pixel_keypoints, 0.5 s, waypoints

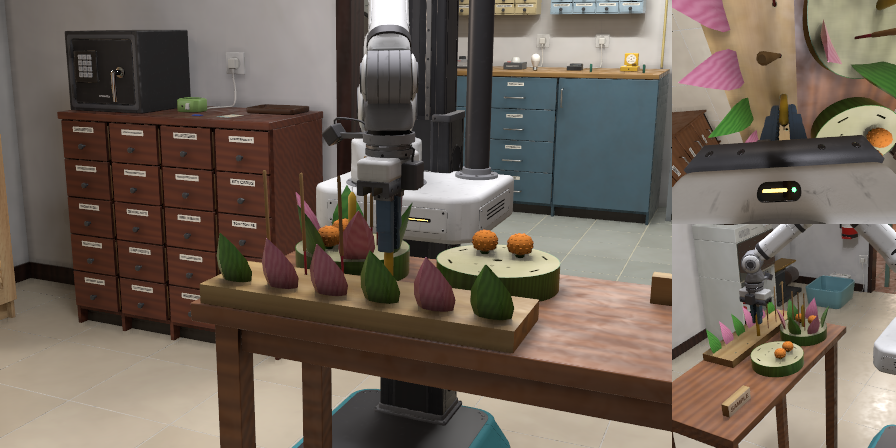R 73 24 1175, 1 97 23, 44 -21 87, 12. Base. Camera 388, -1 -97 -23

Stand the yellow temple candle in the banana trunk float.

R565358501559490502567484499
